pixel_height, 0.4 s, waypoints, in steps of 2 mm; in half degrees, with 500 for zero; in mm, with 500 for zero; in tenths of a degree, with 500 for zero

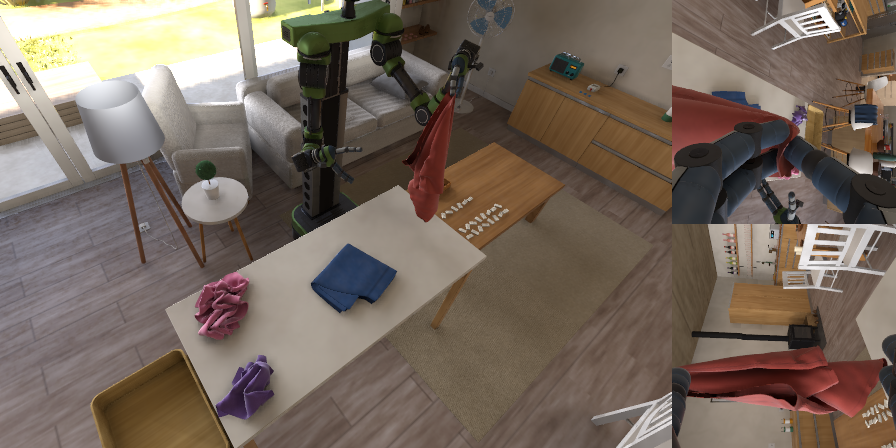R 124 933 1159, 94 11 -33, -16 98 -13, 126, tips 0 -75 146, 12 74 147, -12 74 147. L 480 658 1271, -23 57 -79, -48 -77 -42, 0, tips 0 7 146, 12 -5 146, -12 -5 148. Base. Camera 2140, 4 75 66, 100 -5 0

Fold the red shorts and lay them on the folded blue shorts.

R353164603t500500500i500500500m500500500 L452092741500500500500t500466477i500526485m500529482
